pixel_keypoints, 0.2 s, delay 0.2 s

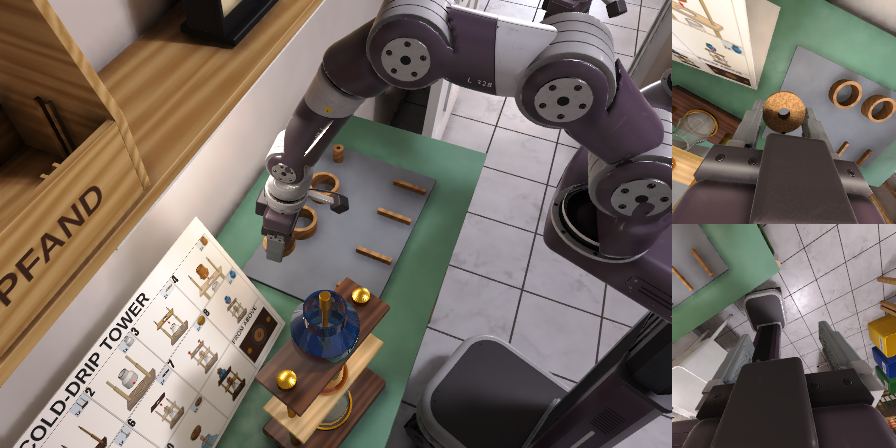R 439 -352 1074, -1 62 79, 67 -58 46, 94. L -101 30 956, -16 57 80, 24 -77 60, 56. Base. Camera 959, 1 -61 -79

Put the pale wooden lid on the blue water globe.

R735157500700259500727223500 L462455384457499395449550393 B500500500
